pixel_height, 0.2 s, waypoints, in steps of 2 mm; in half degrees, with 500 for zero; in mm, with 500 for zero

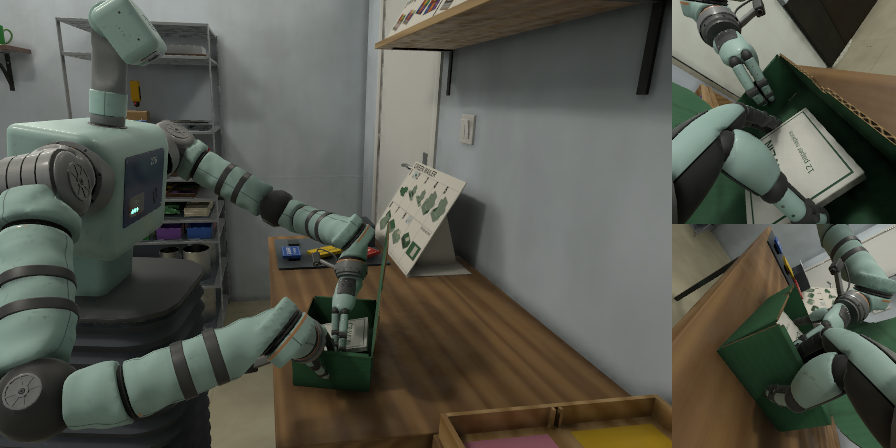R -8 439 676, 33 92 21, 11 -26 96, 7, tips 12 29 104, 17 49 105, 4 50 105. L 17 445 791, -1 100 -3, 10 3 99, 81, tips 14 15 100, 18 -93 103, 4 -92 105. Camera 1276, 0 27 96, 100 -2 0

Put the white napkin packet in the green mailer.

R325368418500500500493t500503499i500499500m500499500 L340340412500500500500t498495501i499508504m501507501
